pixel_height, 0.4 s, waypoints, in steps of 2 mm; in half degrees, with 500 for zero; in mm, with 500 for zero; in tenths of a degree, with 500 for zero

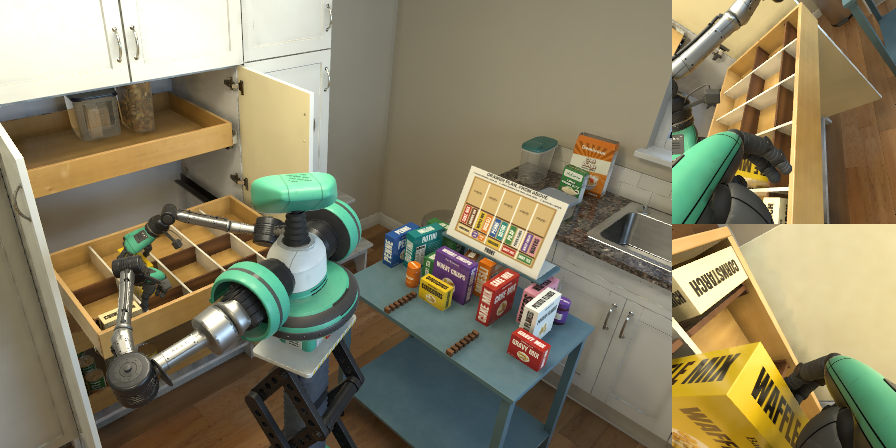R -647 1079 1557, -33 88 35, -74 0 -67, 47, tips 15 16 124, 24 77 126, 7 78 125, -10 43 56, -22 42 51. L -495 1016 1264, -20 98 6, -30 0 -95, 57, tips 15 -11 124, 24 -83 125, 7 -82 125, -10 -40 66, -21 -39 59. Base. Camera 2153, 2 50 86, 100 -4 0

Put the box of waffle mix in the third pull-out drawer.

R135260536500500500497t500500500i500501500m500501500r500500500l500500500 L152299568500500500509t500504500i500495500m500495500r500500500l499500500 B500500500
